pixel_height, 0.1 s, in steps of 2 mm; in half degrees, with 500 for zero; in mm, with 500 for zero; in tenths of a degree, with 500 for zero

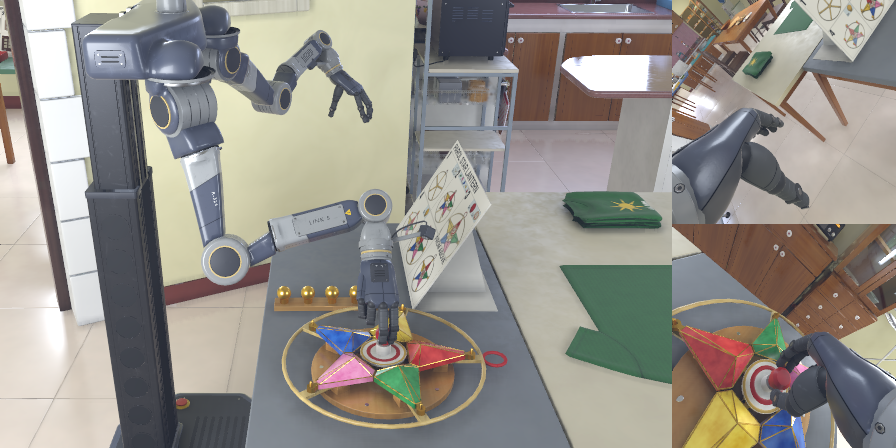R 99 776 1169, -1 100 -1, 5 -1 -100, 31, tips 14 23 124, 24 70 125, 6 69 125, -10 43 56, -22 42 51. L 43 651 2171, -1 100 0, -91 0 42, 96, tips 15 12 123, 21 -106 124, 4 -106 125, -13 -107 122, -28 -104 102. Base. Camera 1650, 0 43 91, 100 -1 0

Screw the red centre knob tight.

R383330437500443499516t501492500i500508500m500509500r500499504l500500502 L347115500 B500500500
